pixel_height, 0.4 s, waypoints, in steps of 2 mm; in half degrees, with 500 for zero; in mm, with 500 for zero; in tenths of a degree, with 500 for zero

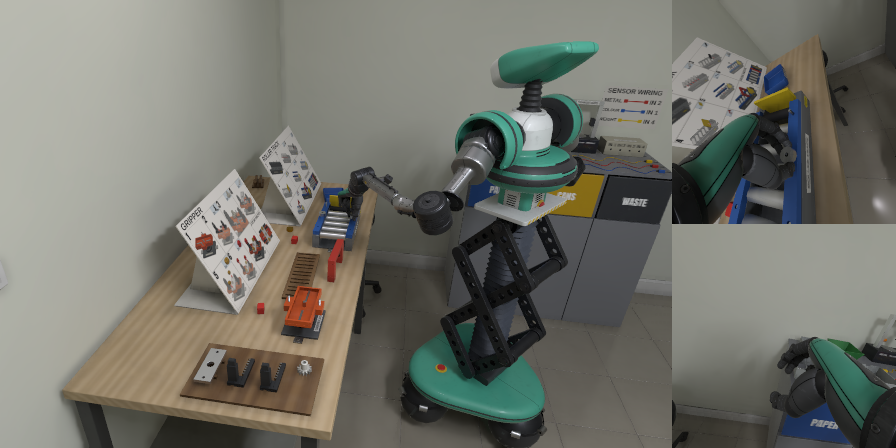R 632 639 2081, -35 79 50, 35 -39 85, 36, tips 15 21 124, 24 73 125, 6 73 125, -10 40 66, -21 39 60. L 85 767 1524, -1 100 -1, 30 0 -95, 17, tips 14 -31 124, 23 -64 125, 6 -62 124, -10 -41 58, -21 -40 52. Base. Camera 1686, 1 47 88, 100 -3 0

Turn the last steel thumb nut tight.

R469138523500500500501t500499500i500500500m500500500r500500500l500500500 L353214460500605499485t503483495i499509497m500506498r499498499l500499499 B500500500
